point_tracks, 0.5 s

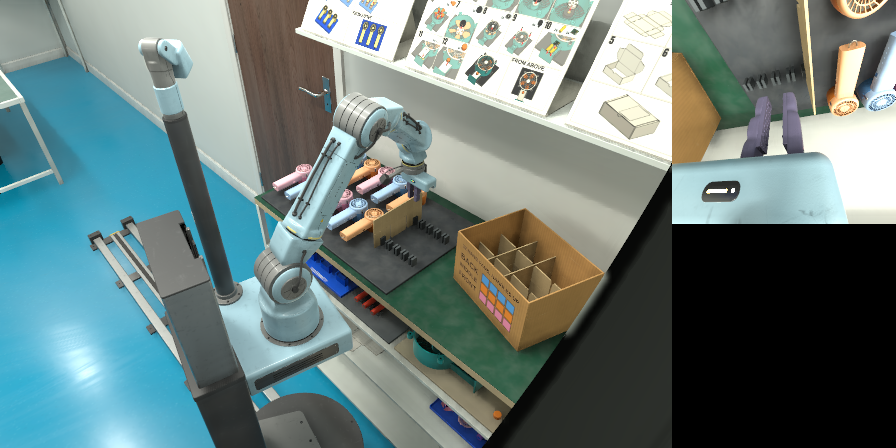R 228 -89 1542, 7 78 62, -60 -47 65, 15. Base. Camera 1085, -7 -78 -63
0: (412.0, 159.0, 1.467)
1: (415.1, 195.8, 1.531)
2: (407.0, 190.8, 1.553)
base: (0.000, 0.000, 0.000)

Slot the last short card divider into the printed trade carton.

0: (399.7, 159.5, 1.500)
1: (403.5, 195.4, 1.564)
2: (395.4, 190.7, 1.586)
